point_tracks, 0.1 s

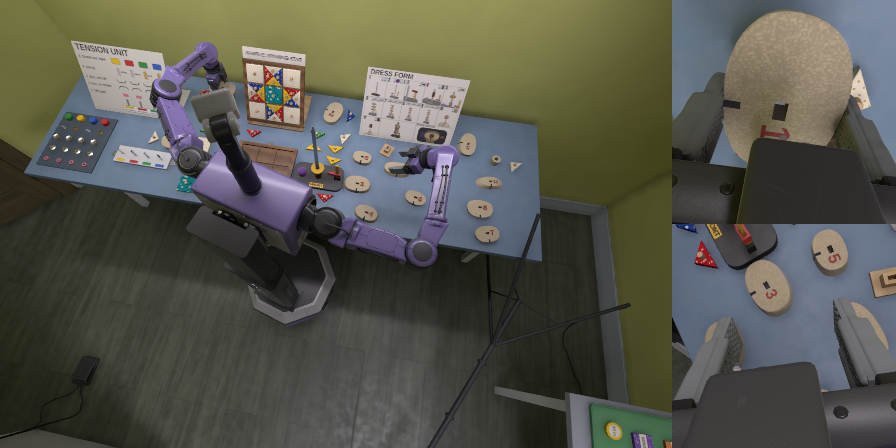R 231 -232 1250, -60 -8 80, 51 -80 31, 73. L -537 -636 1585, 1 36 93, -19 92 -35, 82. Base. Camera 1331, -1 -36 -93
0: (423.0, 158.4, 1.154)
1: (391.1, 170.1, 1.235)
2: (402.6, 151.6, 1.264)
10: (212.5, 68.6, 1.473)
11: (218.0, 97.0, 1.567)
12: (224.7, 80.3, 1.602)
base: (0.000, 0.000, 0.000)

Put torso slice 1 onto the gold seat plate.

0: (423.1, 158.6, 1.154)
1: (391.2, 170.3, 1.235)
2: (402.6, 151.7, 1.264)
10: (207.9, 58.5, 1.421)
11: (214.2, 87.7, 1.517)
12: (220.5, 72.3, 1.549)
